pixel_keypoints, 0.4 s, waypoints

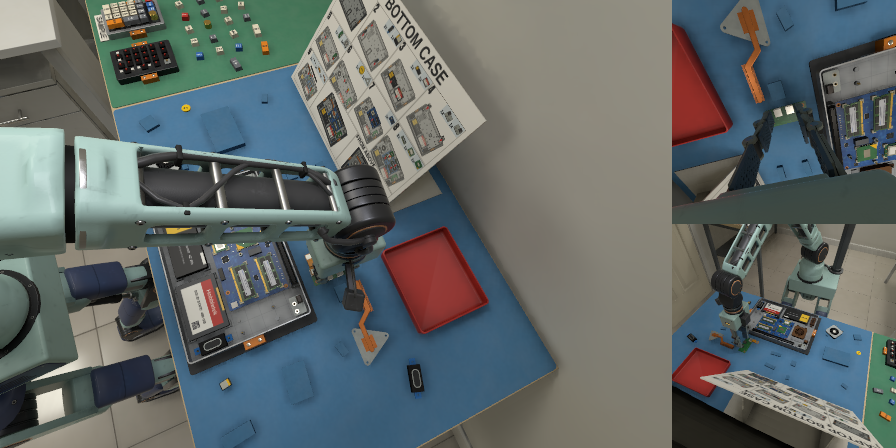R -1 85 611, -8 37 92, -92 32 -21, 39. Camera 632, 8 -37 -92

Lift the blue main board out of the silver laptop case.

R482519449498543461461564455
